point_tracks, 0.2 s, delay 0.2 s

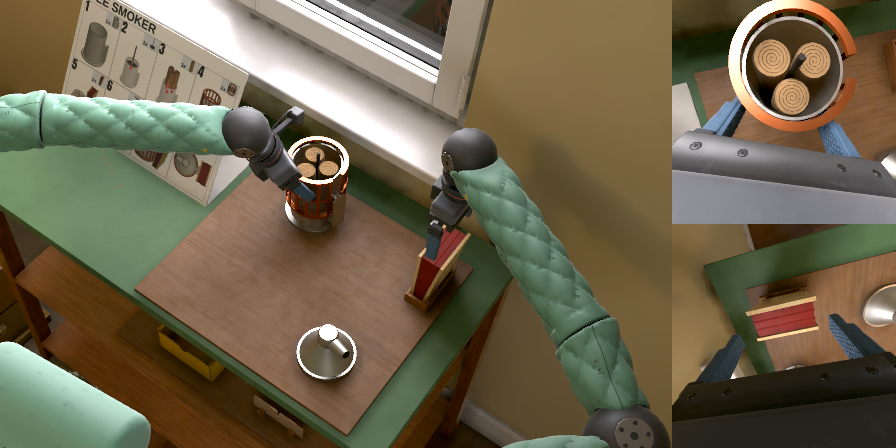R 202 12 1657, -6 59 81, -58 64 -51, 109. L -75 -89 1796, 40 34 85, 47 73 -50, 87. Camera 2320, 5 -59 -81
0: (459.3, 188.4, 1.560)
1: (466.7, 207.1, 1.689)
2: (429.2, 253.9, 1.624)
10: (267.4, 151.8, 1.694)
11: (308.5, 196.5, 1.769)
12: (283.6, 157.7, 1.823)

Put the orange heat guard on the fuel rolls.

0: (459.2, 188.4, 1.560)
1: (466.6, 207.1, 1.689)
2: (429.1, 253.8, 1.624)
10: (266.9, 154.1, 1.698)
11: (306.9, 196.8, 1.776)
12: (284.3, 161.4, 1.825)
